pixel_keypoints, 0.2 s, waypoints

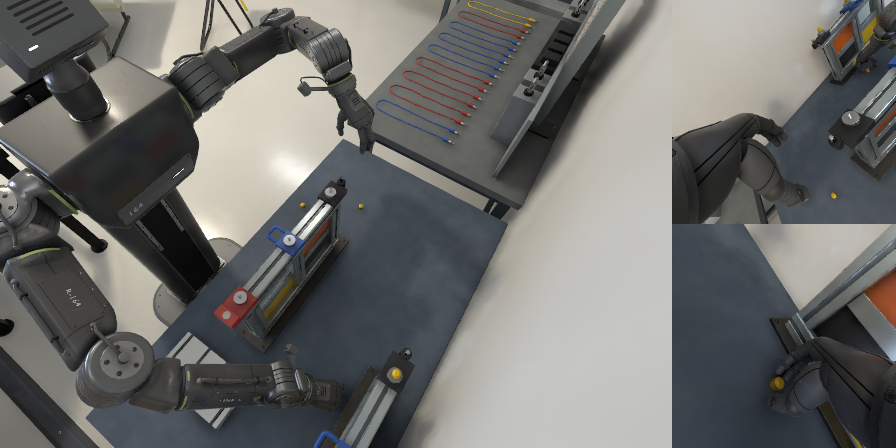R -20 408 863, -3 51 86, 100 8 -2, 25, tips 12 20 105, 20 58 105, 5 58 105, -8 34 56, -18 33 50. L 40 -199 843, -3 51 86, -72 -61 34, 62, tips 13 -2 104, 20 -76 105, 5 -77 105, -8 -33 56, -18 -33 50. Base. Camera 965, 2 -51 -86

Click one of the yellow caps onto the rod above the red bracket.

R491738500483746500498749500t500503500i500497500m500498500r500500499l500500500 L519313500503361500528388500t500500500m500500500r500500500l500500500 B500500500
